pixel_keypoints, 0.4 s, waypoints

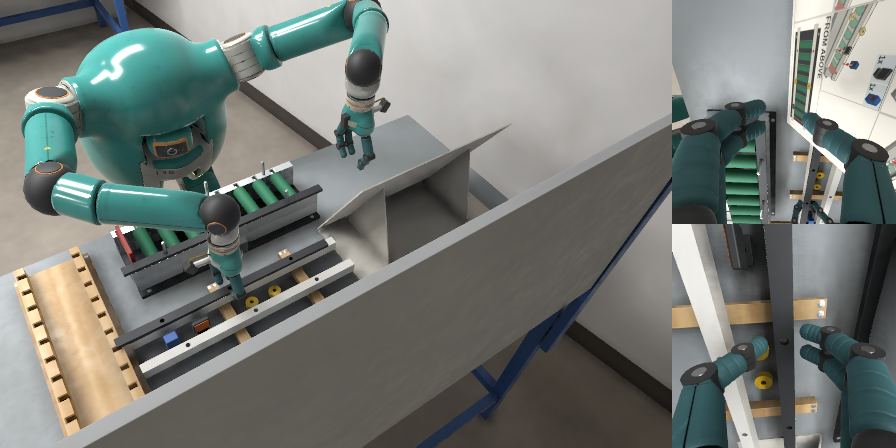R -225 129 1104, -9 63 78, -56 -68 48, 31, tips 0 -25 145, 12 23 146, -12 23 146. L 42 -154 1208, -5 66 75, 54 65 -53, 35, tips 0 27 145, 12 -26 147, -12 -26 147. Base. Camera 984, 5 -66 -75

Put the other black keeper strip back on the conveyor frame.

R389544507398603510390585503t500509501i500490500m500490500 L522336500523409502512390499t500500500i500500500m500500500 B500500500
